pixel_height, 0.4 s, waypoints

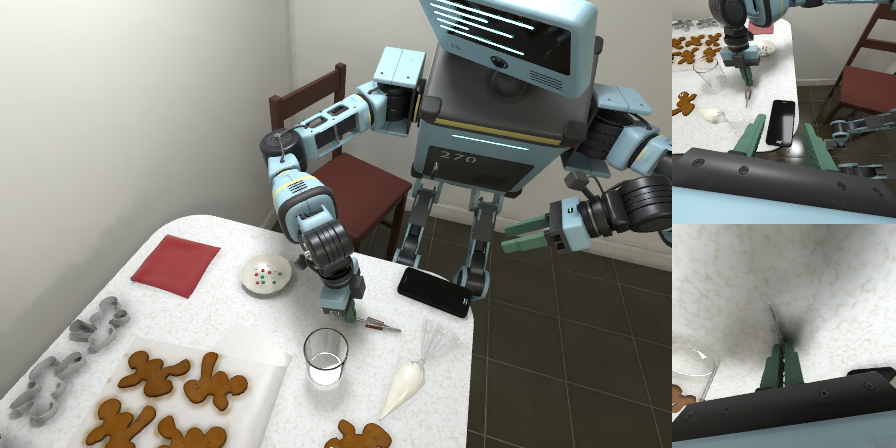R 54 706 440, 24 97 -8, 29 1 96, 4. L 347 513 490, -73 64 23, 45 20 87, 50. Camera 722, 2 70 71, 100 -4 0

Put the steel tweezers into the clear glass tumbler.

R349308035500500500496 L510237209
